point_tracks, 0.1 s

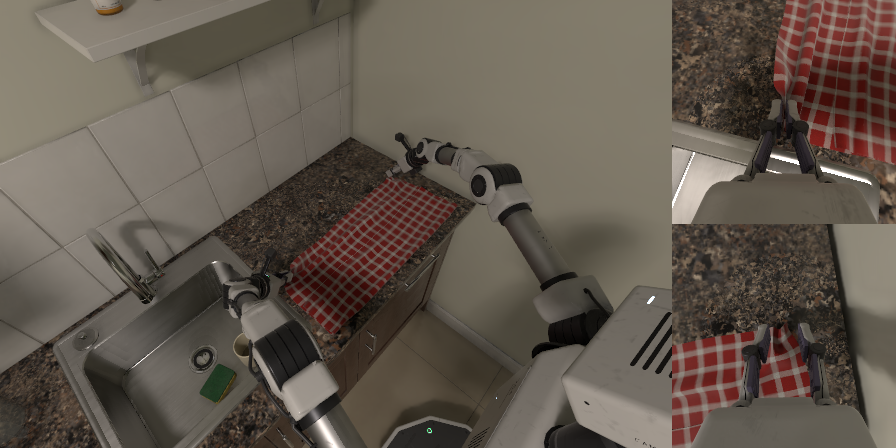R 222 -204 1306, -36 15 92, 77 -50 39, 36. L -148 156 1023, 40 -6 91, 86 37 -35, 4. Camera 1835, -3 -64 -76
0: (411.2, 159.1, 1.195)
1: (388.1, 172.6, 1.295)
2: (398.6, 166.1, 1.317)
10: (261.2, 284.4, 0.913)
11: (288.5, 277.0, 1.018)
12: (282.0, 273.6, 1.027)

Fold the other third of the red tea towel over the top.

0: (411.5, 159.0, 1.196)
1: (388.3, 172.6, 1.295)
2: (398.7, 166.1, 1.317)
10: (261.1, 284.4, 0.913)
11: (288.9, 277.2, 1.018)
12: (281.6, 273.4, 1.028)
